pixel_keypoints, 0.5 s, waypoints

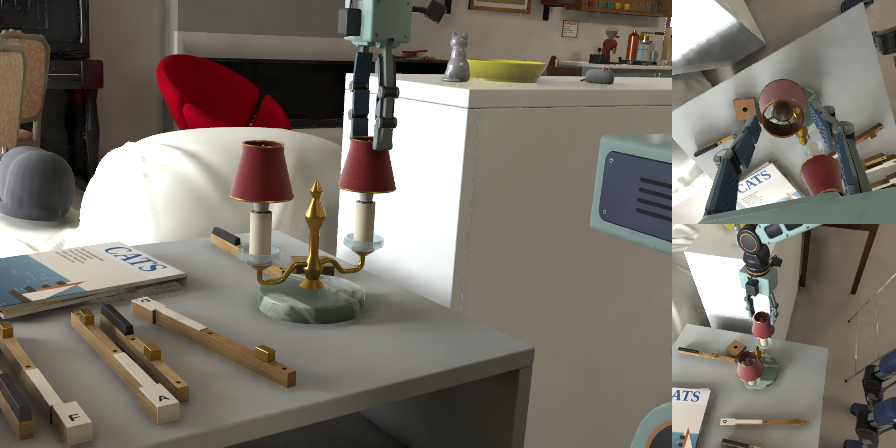R 49 -130 1139, -5 97 23, 37 23 -90, 70. Camera 384, 5 -97 -23

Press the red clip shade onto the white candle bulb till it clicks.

R543191489524318490551329489
